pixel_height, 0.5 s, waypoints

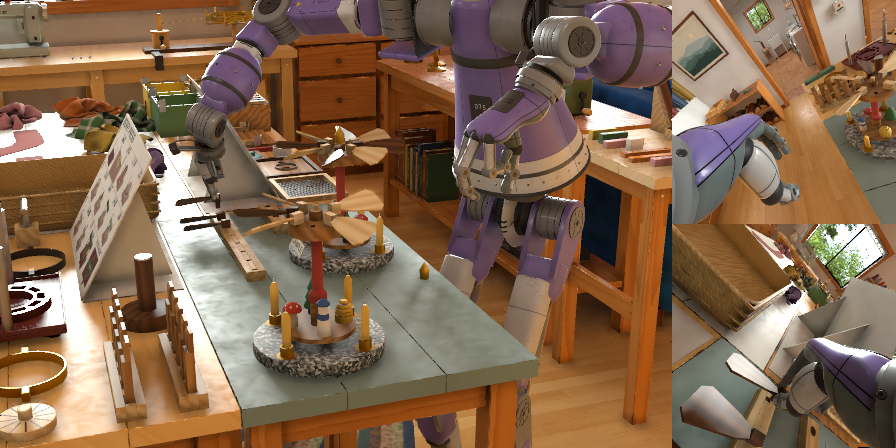R -292 632 2085, 19 98 7, -30 0 95, 0, tips 15 36 124, 17 57 125, 6 44 68, -10 40 60. L 204 373 1244, -2 100 0, 88 2 47, 44, tips 15 -17 124, 23 -76 125, 7 -76 125, -10 -40 66. Base. Camera 701, -1 32 95, 100 2 0

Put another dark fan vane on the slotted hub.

R211171148500441500500t503526489i505473487m500500496r500501497 L488187327t500500500r500500500
